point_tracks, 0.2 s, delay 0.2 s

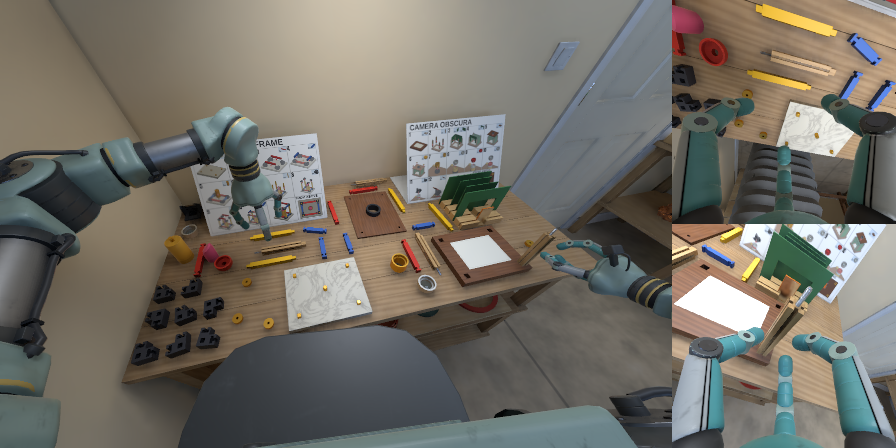R 587 79 593, -19 -33 92, 98 -14 15, 32, tips 0 -34 146, 16 11 145, -16 11 146. L -192 2 591, 2 74 68, 55 -57 61, 82, tips 0 55 147, 40 -23 147, -40 -23 147. Base. Head -6 46. Camera 605, 0 -69 -72
0: (618.5, 278.4, 0.482)
1: (548.7, 254.6, 0.589)
2: (565.0, 251.4, 0.597)
3: (0.000, -0.034, 0.146)
4: (0.016, 0.011, 0.145)
5: (-0.016, 0.011, 0.146)
10: (249.7, 185.1, 0.510)
11: (275.8, 213.3, 0.623)
12: (246.9, 235.6, 0.560)
13: (0.000, 0.055, 0.147)
14: (0.040, -0.023, 0.147)
15: (-0.040, -0.023, 0.147)
base: (0.000, 0.000, 0.000)
head: (-0.099, 0.803)

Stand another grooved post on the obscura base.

0: (671.2, 318.3, 0.414)
1: (575.3, 292.9, 0.523)
2: (598.4, 278.7, 0.532)
3: (0.000, -0.035, 0.146)
4: (0.028, 0.017, 0.147)
5: (-0.028, 0.016, 0.147)
10: (250.1, 202.8, 0.573)
11: (264.4, 226.0, 0.682)
12: (258.1, 243.7, 0.632)
13: (0.000, 0.038, 0.147)
14: (0.026, -0.015, 0.147)
15: (-0.026, -0.015, 0.147)
